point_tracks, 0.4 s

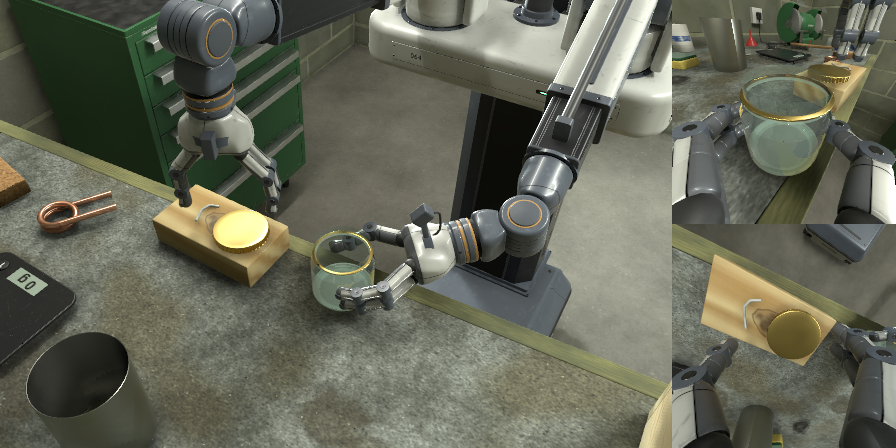R -149 -35 826, 2 72 69, 100 2 -4, 104, tips 0 -61 146, 12 60 147, -12 60 147. L 12 64 808, -97 25 7, -13 -69 72, 76, tips 0 48 145, 12 -46 146, -12 -45 146. Camera 645, -1 -72 -69
0: (213.9, 125.1, 0.743)
1: (183.1, 196.6, 0.829)
2: (271.9, 198.4, 0.823)
3: (0.000, -0.061, 0.146)
4: (0.012, 0.060, 0.147)
5: (-0.012, 0.060, 0.147)
10: (430.2, 248.3, 0.800)
11: (339.0, 244.7, 0.843)
12: (348.6, 297.5, 0.774)
13: (0.000, 0.048, 0.145)
14: (0.012, -0.046, 0.146)
15: (-0.012, -0.045, 0.146)

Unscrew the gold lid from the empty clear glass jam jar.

0: (198.5, 116.2, 0.753)
1: (172.1, 180.0, 0.851)
2: (256.3, 197.6, 0.821)
3: (0.000, -0.064, 0.146)
4: (0.012, 0.064, 0.147)
5: (-0.012, 0.063, 0.147)
10: (430.4, 248.3, 0.800)
11: (339.8, 248.4, 0.837)
12: (348.0, 293.0, 0.779)
13: (0.000, 0.011, 0.137)
14: (0.012, -0.016, 0.141)
15: (-0.012, -0.014, 0.141)
